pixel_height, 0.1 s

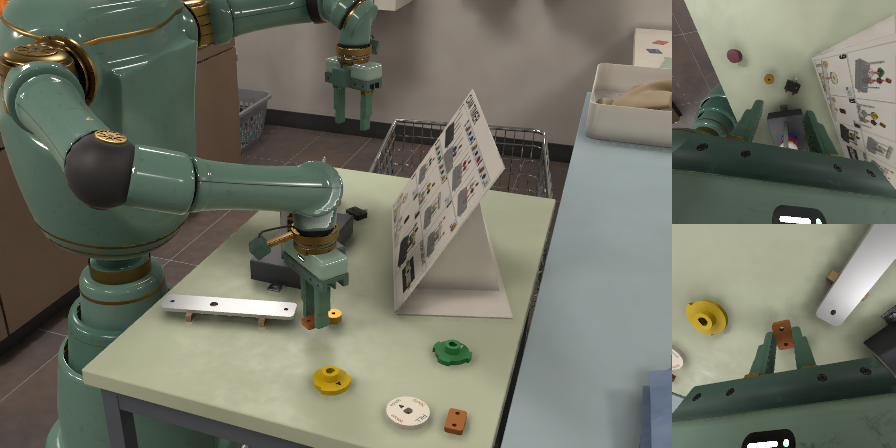R -28 619 942, 0 100 0, -55 0 84, 24. L 35 461 1412, 0 100 0, 73 0 -68, 56. Base. Camera 662, 0 44 90, 100 0 0

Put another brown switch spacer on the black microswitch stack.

R314293077500508500486 L352119201 B500500500
